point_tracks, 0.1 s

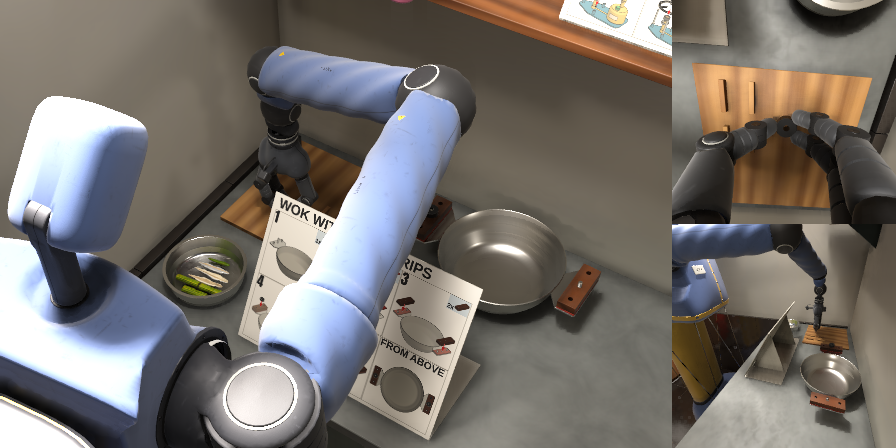R -99 -43 2078, 2 68 73, -83 -39 39, 18, tips 0 -20 177, 15 19 178, -15 20 178. Base. Camera 1549, -1 -68 -73
0: (284.0, 160.3, 1.990)
1: (294.6, 205.9, 2.071)
2: (279.8, 198.9, 2.085)
3: (0.000, -0.020, 0.177)
4: (0.015, 0.019, 0.178)
5: (-0.015, 0.020, 0.178)
base: (0.000, 0.000, 0.000)

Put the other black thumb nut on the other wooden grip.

0: (292.6, 155.5, 1.977)
1: (299.9, 200.5, 2.060)
2: (290.6, 196.2, 2.069)
3: (0.000, -0.015, 0.175)
4: (0.015, 0.016, 0.177)
5: (-0.015, 0.015, 0.177)
